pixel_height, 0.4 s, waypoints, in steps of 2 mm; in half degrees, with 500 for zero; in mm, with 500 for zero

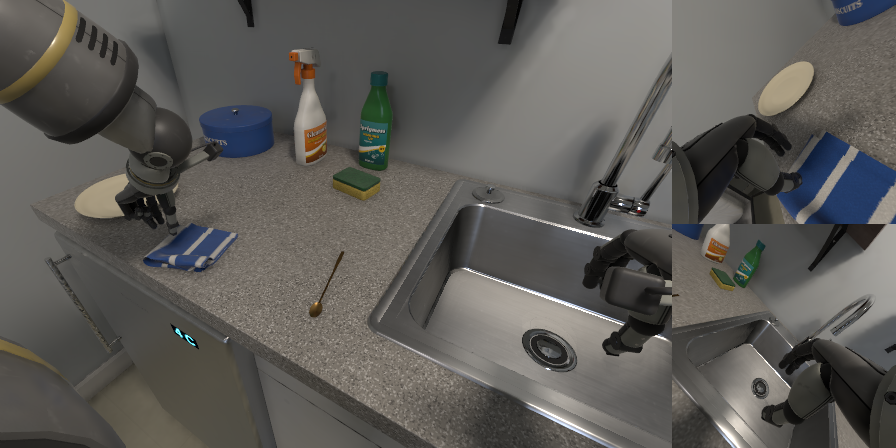R 236 227 189, 6 98 17, 35 -18 92, 51, tips 12 7 104, 20 71 105, 6 71 105, -8 34 55, -18 32 50. L -292 326 453, 0 100 0, 85 0 -53, 30, tips 13 -18 105, 20 -61 105, 5 -61 105, -8 -34 56, -18 -33 50. Camera 1289, 0 58 81, 100 0 0

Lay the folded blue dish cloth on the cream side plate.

R607309531500500500501t500500500i501499500m500499500l500500500 L157220481499464500499t500500499i500500500m500500499r501500500l500500499
